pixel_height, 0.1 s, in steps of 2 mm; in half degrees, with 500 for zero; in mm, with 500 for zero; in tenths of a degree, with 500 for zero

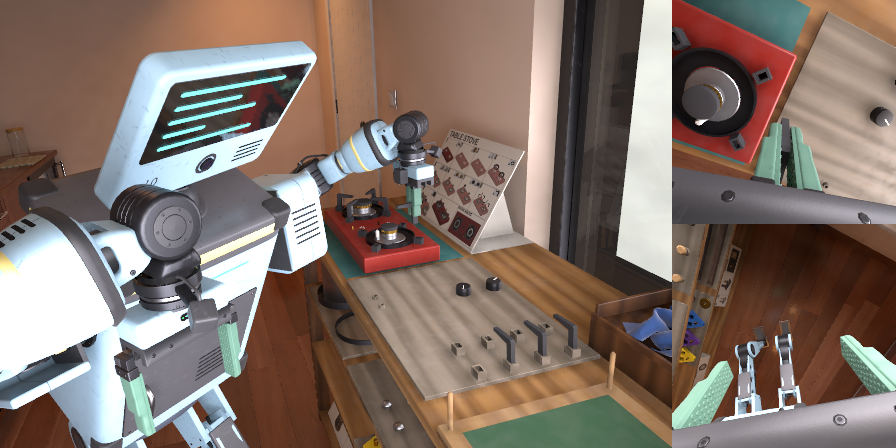R -195 369 502, 0 100 0, -63 0 -78, 110. L 163 420 1241, 1 100 0, 42 0 -91, 8. Base. Camera 1479, -3 33 94, 100 8 0

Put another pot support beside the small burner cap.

R191391555500500500500 L409204530500482501492 B500500500
